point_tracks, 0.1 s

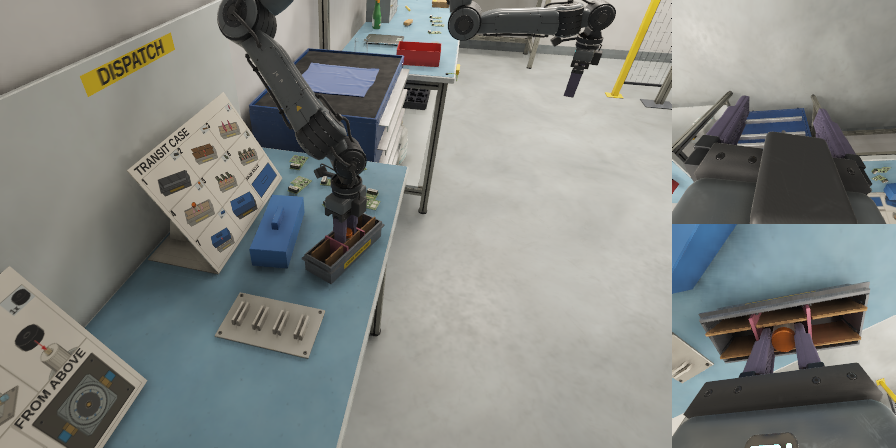R 23 22 984, 0 77 64, 61 -51 61, 31. L 745 -432 1296, 1 77 64, -51 55 -66, 94. Base. Camera 708, -1 -77 -64
0: (345.3, 191.0, 0.908)
1: (338.1, 237.7, 0.968)
2: (350.7, 226.7, 1.000)
10: (585.4, 46.5, 1.220)
11: (568.6, 92.4, 1.258)
12: (573.1, 80.4, 1.334)
base: (0.000, 0.000, 0.000)

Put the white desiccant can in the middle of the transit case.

0: (345.1, 190.9, 0.908)
1: (336.1, 239.3, 0.964)
2: (352.4, 225.0, 1.004)
10: (585.5, 46.5, 1.220)
11: (568.6, 92.3, 1.258)
12: (573.1, 80.4, 1.334)
